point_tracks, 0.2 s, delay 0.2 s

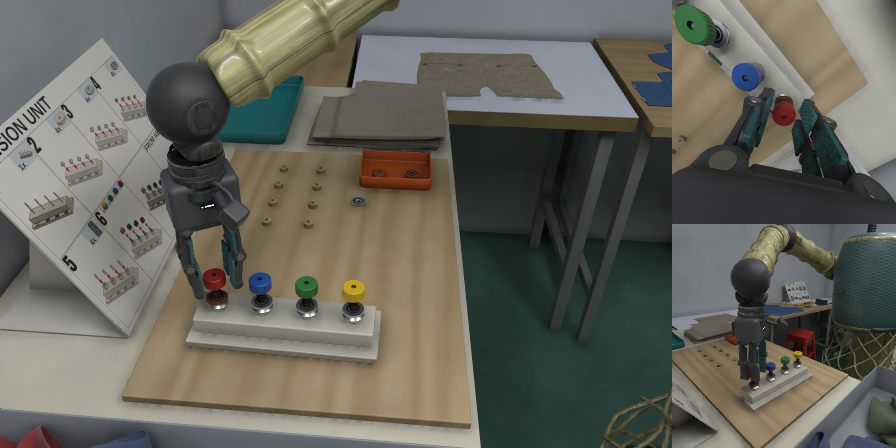R -156 60 808, 0 81 58, -91 24 -33, 36. Base. Camera 1426, 0 -81 -58
0: (200.5, 191.0, 0.738)
1: (233.6, 264.8, 0.817)
2: (190.9, 276.2, 0.799)
base: (0.000, 0.000, 0.000)

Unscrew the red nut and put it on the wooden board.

0: (200.5, 190.4, 0.738)
1: (226.0, 272.7, 0.803)
2: (199.1, 267.3, 0.812)
